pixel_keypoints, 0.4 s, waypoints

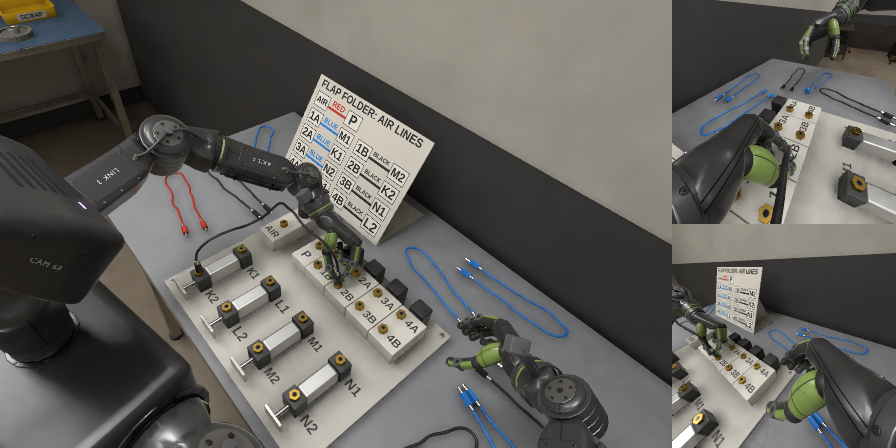R 217 210 749, -64 26 73, 47 -61 63, 60, tips 15 10 125, 21 84 125, 4 85 125, -12 85 122, -28 87 110. L 7 112 944, -12 98 13, -99 -13 6, 2, tips 16 -33 124, 19 -56 125, 6 -44 70, -10 -41 62, -21 -40 57. Base. Camera 826, 6 -70 -71

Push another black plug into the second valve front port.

R687671500615707498629650502t500500500i500500500m500500500r500500500 L509500507498578507505580507t501481493i501518492m500500496r500500496l500500497 B500500500
